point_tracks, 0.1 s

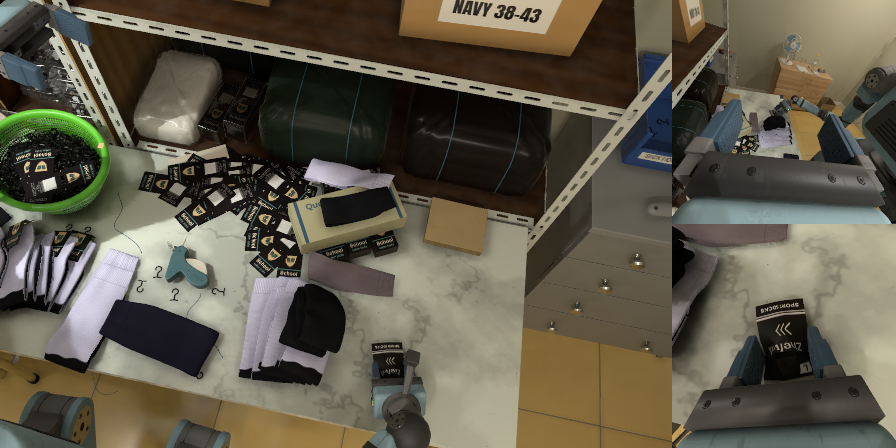R 110 296 1144, -7 -36 93, 100 -3 7, 54. L -391 -241 814, 91 41 -8, -38 75 -54, 94. Camera 1170, 4 -45 -89
0: (401.4, 412.6, 1.033)
1: (371.9, 373.2, 1.142)
2: (409.0, 371.3, 1.147)
10: (-15.0, 20.0, 0.824)
11: (31.2, 76.9, 0.783)
12: (83.0, 29.0, 0.844)

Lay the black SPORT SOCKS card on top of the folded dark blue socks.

0: (401.5, 412.5, 1.031)
1: (372.1, 372.9, 1.140)
2: (409.0, 371.1, 1.145)
10: (-15.1, 20.0, 0.824)
11: (31.1, 76.9, 0.783)
12: (82.9, 29.0, 0.844)
